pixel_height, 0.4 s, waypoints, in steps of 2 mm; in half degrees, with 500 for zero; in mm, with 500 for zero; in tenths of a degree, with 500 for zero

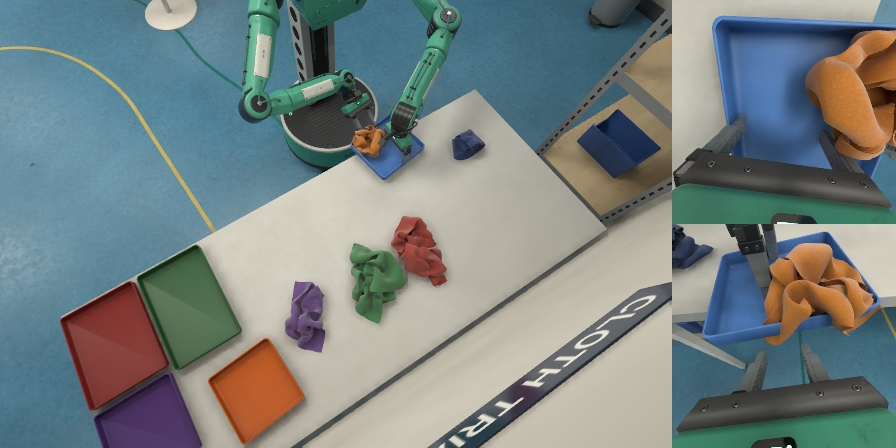R 111 1244 888, 48 66 -58, -77 0 -63, 50. L 213 1218 765, 0 100 0, -53 0 85, 108. Base. Camera 2015, -1 94 35, 100 1 0

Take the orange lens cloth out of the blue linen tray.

R367126387523500519497 L394150393497500498501 B500500500
